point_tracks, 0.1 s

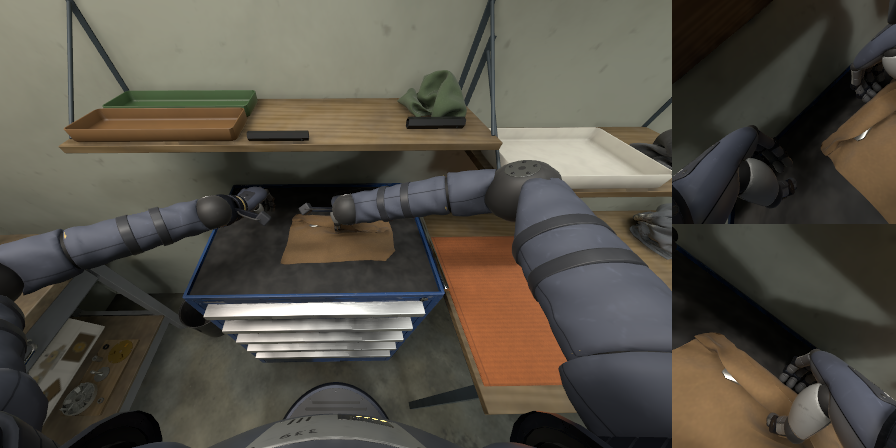R 3 -10 738, -5 56 83, -1 -83 56, 45, tips 15 17 124, 21 77 125, 4 76 125, -12 76 122, -27 78 109. L -209 -35 694, 8 41 91, -23 89 -38, 15, tips 15 -32 125, 21 -61 125, 4 -62 125, -13 -62 122, -28 -64 109. Base. Head 0 49. Camera 1526, 0 -66 -75
0: (338.0, 195.7, 0.639)
1: (336.0, 228.1, 0.720)
2: (335.8, 212.1, 0.756)
3: (0.015, 0.017, 0.124)
4: (0.021, 0.077, 0.125)
5: (0.004, 0.076, 0.125)
6: (-0.012, 0.076, 0.122)
7: (-0.027, 0.078, 0.109)
10: (251.3, 190.7, 0.585)
11: (265.5, 216.6, 0.688)
12: (269.4, 206.8, 0.701)
13: (0.015, -0.032, 0.125)
14: (0.021, -0.061, 0.125)
15: (0.004, -0.062, 0.125)
16: (-0.013, -0.062, 0.122)
17: (-0.028, -0.064, 0.109)
base: (0.000, 0.000, 0.000)
head: (0.001, 0.849)

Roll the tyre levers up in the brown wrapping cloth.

0: (337.7, 195.4, 0.639)
1: (336.3, 227.6, 0.721)
2: (336.0, 211.7, 0.756)
4: (0.021, 0.076, 0.125)
10: (251.4, 190.7, 0.586)
11: (265.6, 216.6, 0.688)
12: (269.4, 206.8, 0.702)
15: (0.004, -0.062, 0.126)
head: (0.001, 0.848)
